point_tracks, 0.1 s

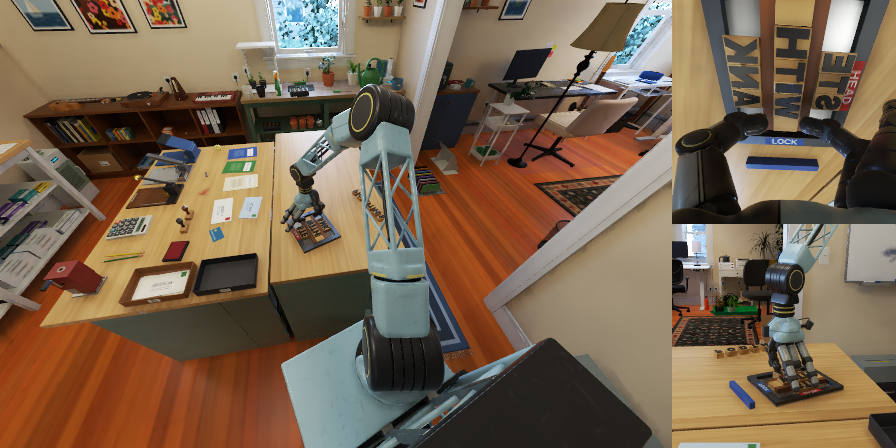R -132 -29 1113, 0 68 74, -87 37 -33, 38, tips 0 -32 158, 30 124 157, 0 30 160, -30 125 157. Camera 845, 0 -68 -74
0: (306.0, 198.9, 1.025)
1: (313.7, 215.1, 1.123)
2: (303.1, 219.3, 1.103)
3: (0.000, -0.032, 0.158)
4: (0.030, 0.124, 0.157)
5: (0.000, 0.030, 0.160)
6: (-0.030, 0.125, 0.157)

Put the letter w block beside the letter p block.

0: (305.2, 200.6, 1.032)
1: (312.8, 216.5, 1.130)
2: (302.2, 220.7, 1.111)
4: (0.030, 0.124, 0.158)
5: (0.000, 0.029, 0.160)
